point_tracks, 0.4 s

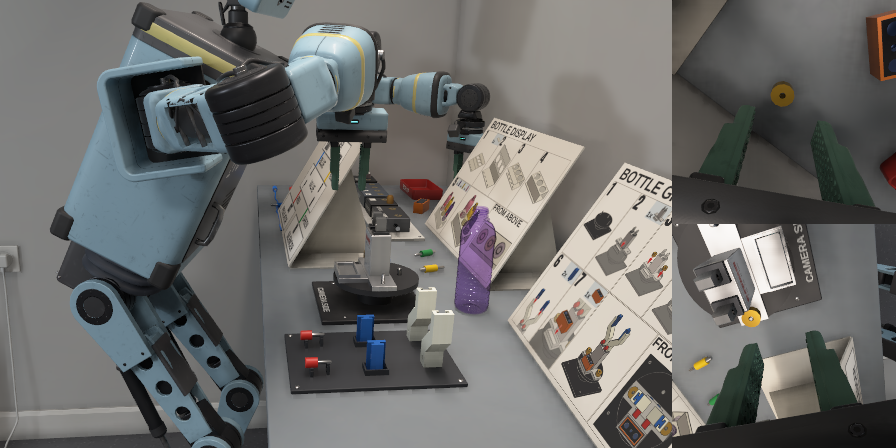R 21 -70 1043, -4 93 36, -100 -1 -8, 33. L 334 -115 1618, -4 96 28, -60 -24 76, 44. Base. Camera 425, 3 -96 -28
0: (351.1, 109.1, 1.000)
1: (363.5, 181.4, 1.045)
2: (331.5, 180.8, 1.041)
10: (468.9, 131.9, 1.585)
11: (455.1, 176.2, 1.643)
12: (473.9, 180.9, 1.594)
base: (0.000, 0.000, 0.000)

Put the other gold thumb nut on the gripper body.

0: (351.0, 109.1, 1.000)
1: (363.4, 181.4, 1.046)
2: (331.4, 180.8, 1.041)
10: (468.7, 139.2, 1.589)
11: (455.2, 183.2, 1.647)
12: (474.1, 188.0, 1.598)
